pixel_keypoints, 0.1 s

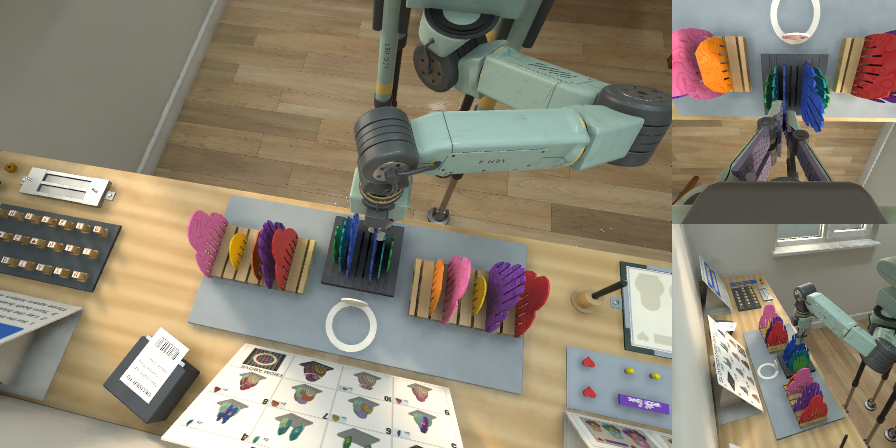R 73 2 693, 6 38 92, -98 -16 13, 2. Camera 1650, -6 -38 -92

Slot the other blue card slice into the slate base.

R543456505545503505536501504
